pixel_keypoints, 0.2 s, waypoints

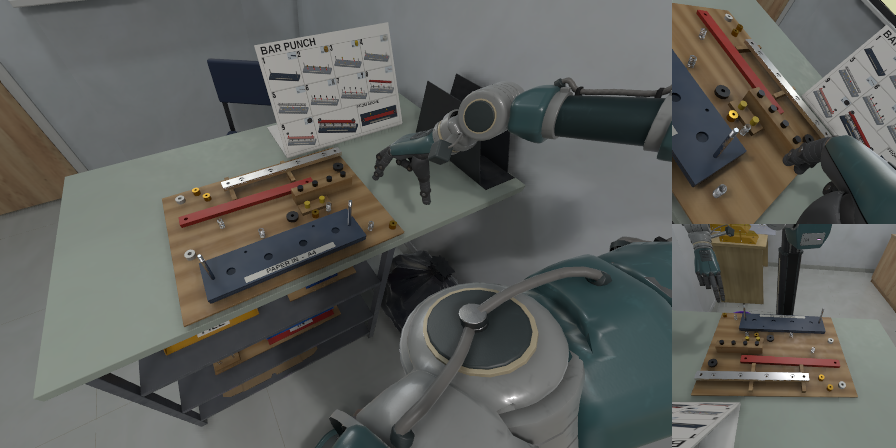R 134 -79 606, 0 65 76, -75 -51 43, 96, tips 15 -12 123, 23 106 124, 6 106 125, -10 39 72, -21 38 70. Base. Camera 1348, 0 -65 -76

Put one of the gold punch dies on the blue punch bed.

R575365500t500500500i501499500m500500500r500501497l500501492
